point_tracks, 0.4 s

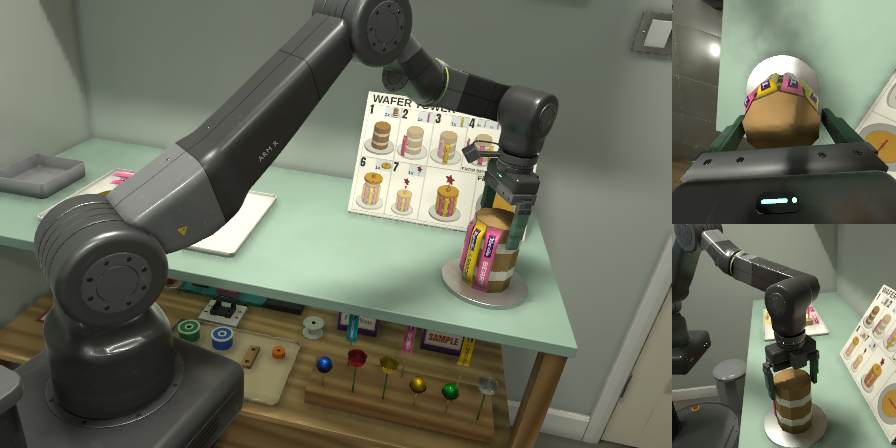R 307 7 989, -10 88 46, -18 -47 87, 107. Base. Camera 561, 9 -88 -46
0: (513.0, 167.6, 0.934)
1: (512.9, 243.5, 0.934)
2: (482.9, 211.8, 1.044)
base: (0.000, 0.000, 0.000)

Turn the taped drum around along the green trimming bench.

0: (511.8, 166.5, 0.933)
1: (508.3, 239.0, 0.944)
2: (484.9, 213.5, 1.033)
